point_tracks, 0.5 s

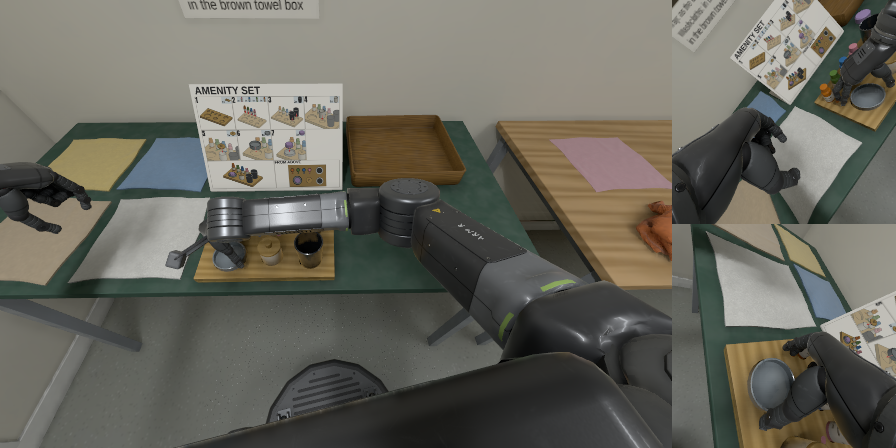R -272 64 629, 0 60 80, -75 -53 40, 96, tips 15 -11 123, 24 104 125, 6 105 125, -10 40 66, -21 39 60. L -496 -17 473, -1 60 80, -38 74 -56, 27, tips 15 -18 124, 16 -76 125, 6 -43 74, -10 -40 66, -21 -39 60. Base. Head -12 52. Camera 594, 1 -60 -80
0: (205.2, 219.2, 0.533)
1: (238.8, 263.1, 0.606)
2: (211.8, 236.0, 0.652)
3: (0.015, -0.011, 0.123)
4: (0.024, 0.104, 0.125)
5: (0.006, 0.105, 0.125)
6: (-0.010, 0.040, 0.066)
7: (-0.021, 0.039, 0.060)
10: (0.1, 163.2, 0.377)
11: (55.2, 223.4, 0.460)
12: (79.6, 205.2, 0.486)
13: (0.015, -0.018, 0.124)
14: (0.016, -0.076, 0.125)
15: (0.006, -0.043, 0.074)
16: (-0.010, -0.040, 0.066)
17: (-0.021, -0.039, 0.060)
base: (0.000, 0.000, 0.000)
head: (-0.209, 0.909)

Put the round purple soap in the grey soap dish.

0: (195.4, 191.6, 0.474)
1: (234.1, 243.8, 0.547)
2: (204.5, 215.8, 0.593)
10: (0.1, 163.2, 0.377)
11: (55.2, 223.4, 0.460)
12: (79.5, 205.2, 0.486)
